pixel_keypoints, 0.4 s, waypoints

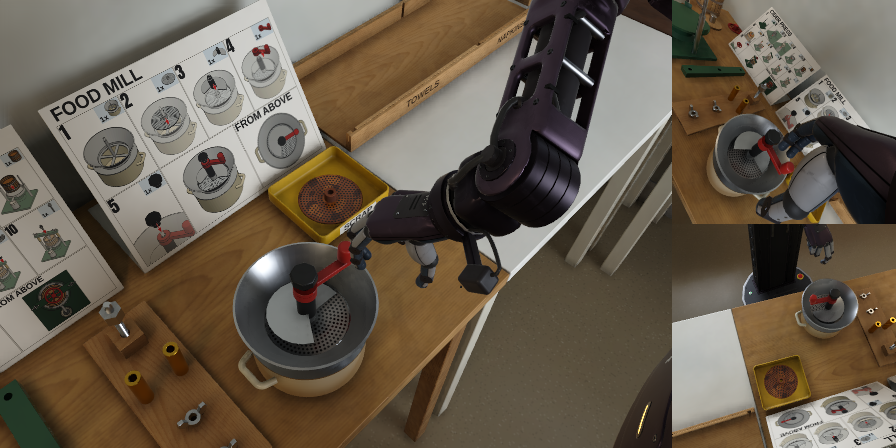R 61 48 610, 1 61 79, -90 -34 27, 55, tips 12 5 104, 20 73 105, 5 73 106, -8 34 55, -18 32 50. Base. Camera 804, 0 -61 -79

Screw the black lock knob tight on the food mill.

done
